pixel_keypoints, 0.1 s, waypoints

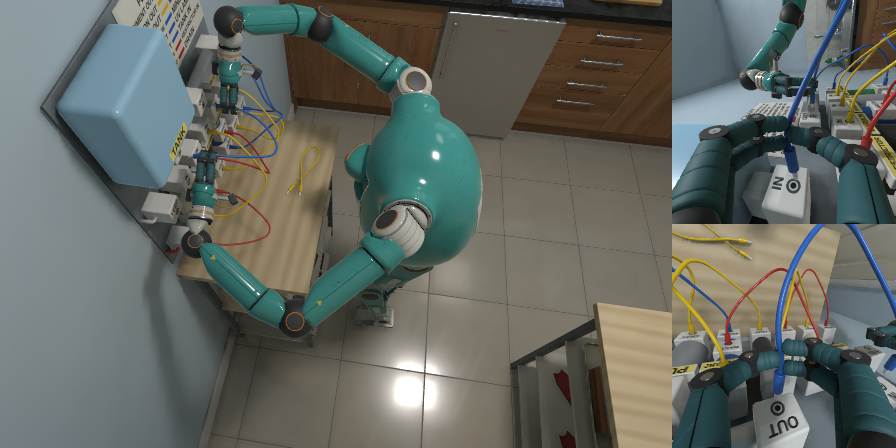R -291 -315 1186, -13 76 64, 1 64 -77, 0, tips 0 -11 130, 12 6 131, -12 5 131. L -317 -180 1077, 8 -97 24, -15 22 96, 0, tips 0 11 130, 12 -4 131, -12 -5 132. Base. Camera 2109, 0 -48 -88

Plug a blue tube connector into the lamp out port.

R393267500t500508495i500494496m500495496 L368460499376395500375391500t500493496i500505497m500506497 B500500500
